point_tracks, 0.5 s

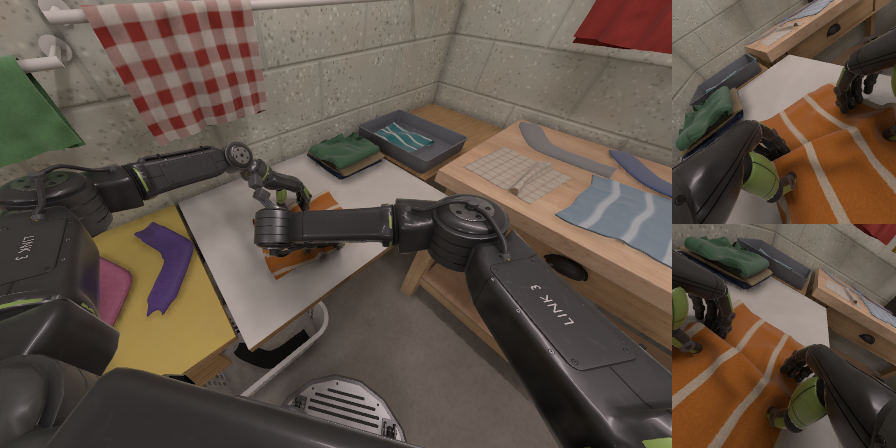R -46 53 597, -9 53 84, 81 -46 37, 53, tips 16 13 124, 21 81 125, 4 82 125, -12 81 122, -28 80 109. L -118 -38 680, 12 76 64, -88 37 -29, 27, tips 15 -29 123, 21 -70 125, 4 -71 124, -12 -69 121, -28 -70 110. Base. Head 12 48. Camera 495, 0 -67 -74
0: (318.8, 218.1, 0.496)
1: (305.7, 249.9, 0.583)
2: (328.8, 236.3, 0.610)
3: (0.016, 0.013, 0.124)
4: (0.021, 0.081, 0.125)
5: (0.004, 0.082, 0.125)
6: (-0.012, 0.081, 0.122)
7: (-0.028, 0.080, 0.109)
10: (285.6, 174.3, 0.604)
11: (288.5, 213.1, 0.673)
12: (302.9, 207.6, 0.687)
13: (0.015, -0.029, 0.123)
14: (0.021, -0.070, 0.125)
15: (0.004, -0.071, 0.124)
16: (-0.012, -0.069, 0.121)
17: (-0.028, -0.070, 0.110)
base: (0.000, 0.000, 0.000)
head: (0.210, 0.837)

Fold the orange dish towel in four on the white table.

0: (319.0, 219.4, 0.500)
1: (312.9, 246.8, 0.595)
2: (322.1, 241.4, 0.606)
3: (0.017, 0.042, 0.119)
4: (0.021, 0.064, 0.123)
5: (0.004, 0.068, 0.124)
6: (-0.012, 0.068, 0.121)
7: (-0.028, 0.070, 0.109)
10: (285.1, 176.5, 0.608)
11: (290.2, 214.2, 0.679)
12: (300.0, 210.4, 0.688)
13: (0.016, -0.042, 0.120)
14: (0.021, -0.062, 0.124)
15: (0.004, -0.067, 0.124)
16: (-0.012, -0.066, 0.122)
17: (-0.028, -0.069, 0.110)
